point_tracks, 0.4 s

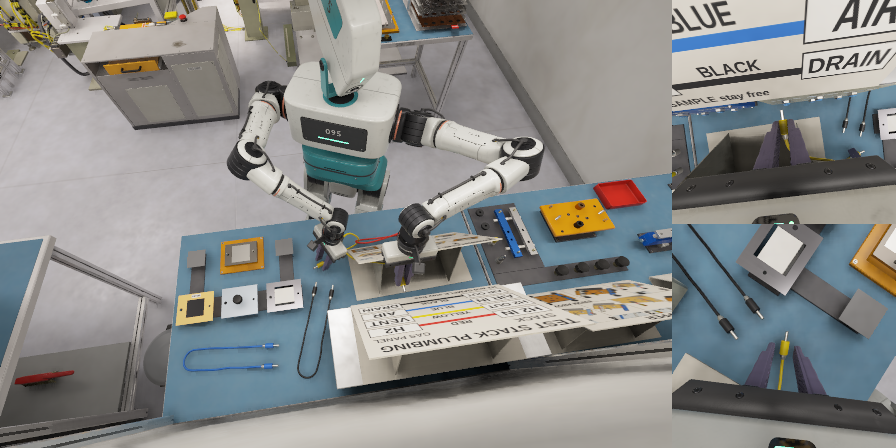R -50 139 1098, -21 58 79, -55 -74 39, 34. L 190 160 869, 5 65 76, -99 15 -7, 14. Base. Camera 1060, -1 -46 -89
0: (327.4, 244.1, 1.003)
1: (325.3, 267.3, 1.088)
2: (317.3, 255.5, 1.109)
10: (406.9, 255.2, 0.778)
11: (395.4, 279.9, 0.868)
12: (407.1, 278.0, 0.871)
base: (0.000, 0.000, 0.000)

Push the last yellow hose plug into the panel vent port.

0: (327.4, 244.5, 1.009)
1: (325.4, 267.6, 1.093)
2: (317.4, 255.9, 1.114)
10: (406.9, 255.1, 0.778)
11: (397.9, 279.4, 0.869)
12: (404.7, 278.3, 0.870)
